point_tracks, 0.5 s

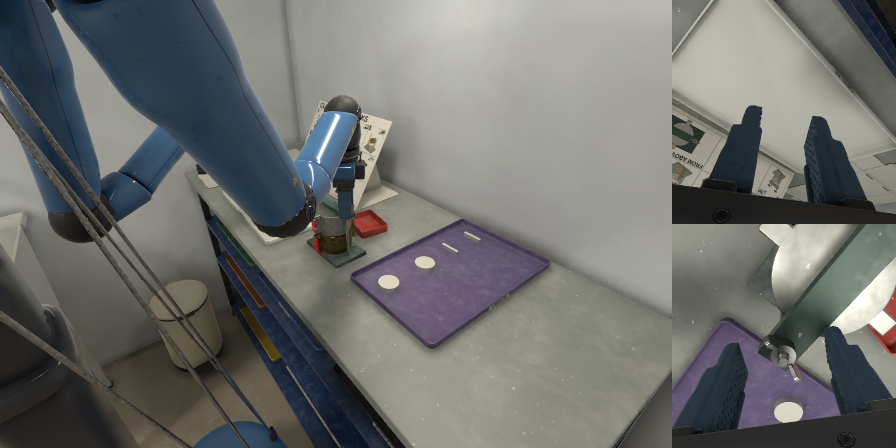R 25 -43 871, 5 85 52, 11 -52 85, 60. L -266 -125 983, 25 57 78, -93 -9 36, 35. Base. Camera 580, -6 -85 -52
0: (343.5, 159.0, 0.809)
1: (344.0, 213.7, 0.838)
2: (346.7, 198.0, 0.905)
10: (216.0, 145.2, 0.889)
11: (230.0, 177.1, 0.993)
12: (246.5, 178.1, 0.973)
base: (0.000, 0.000, 0.000)

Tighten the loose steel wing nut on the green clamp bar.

0: (341.2, 146.5, 0.785)
1: (342.6, 202.9, 0.818)
2: (345.4, 186.5, 0.883)
10: (216.0, 145.2, 0.889)
11: (230.0, 177.1, 0.993)
12: (246.5, 178.0, 0.973)
